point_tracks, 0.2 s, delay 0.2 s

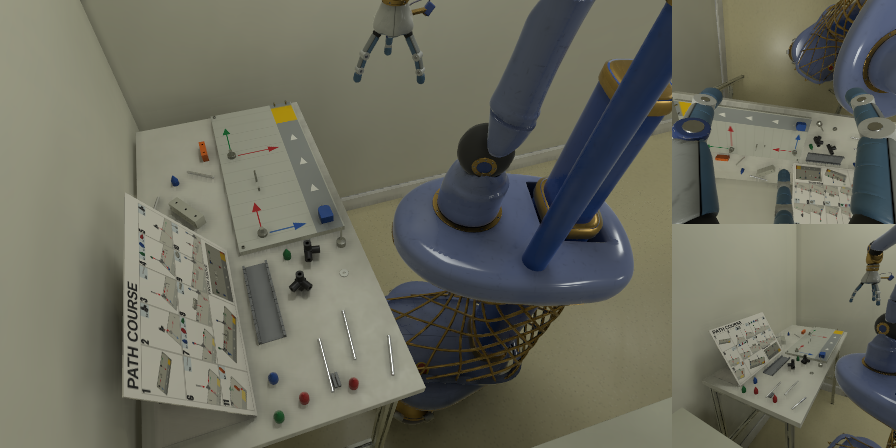R 122 -362 972, 1 64 77, -6 77 -64, 142, tips 0 -82 147, 71 41 147, -71 41 147. Base. Camera 868, -1 -64 -77
0: (392.7, 13.7, 0.880)
1: (387.0, 49.2, 1.024)
2: (388.5, 86.2, 0.920)
3: (0.000, -0.082, 0.147)
4: (0.071, 0.041, 0.147)
5: (-0.071, 0.041, 0.147)
base: (0.000, 0.000, 0.000)

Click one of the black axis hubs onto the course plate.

0: (358.6, 38.8, 0.884)
1: (364.2, 68.7, 1.027)
2: (349.9, 109.3, 0.932)
